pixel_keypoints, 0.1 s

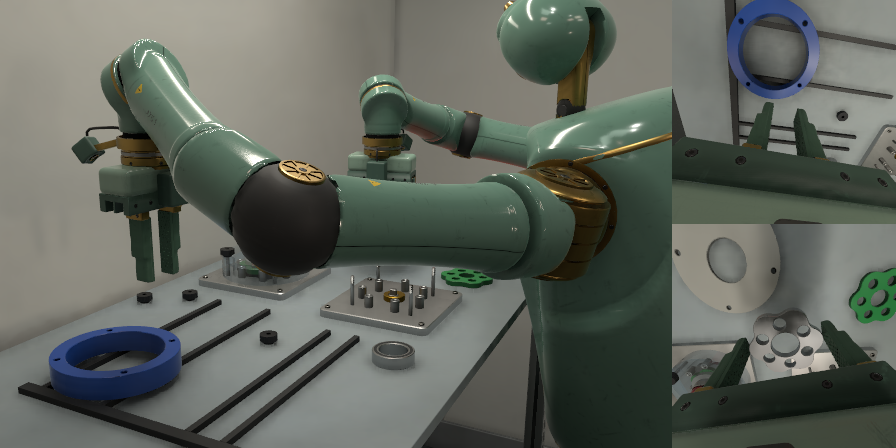R 80 -3 1222, 0 97 24, 95 7 -30, 88. L -206 49 801, 0 97 23, 53 -20 82, 27. Base. Camera 1195, 0 -97 -24

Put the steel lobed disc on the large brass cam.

R548400469520501470575507468 L315409500 B500500500
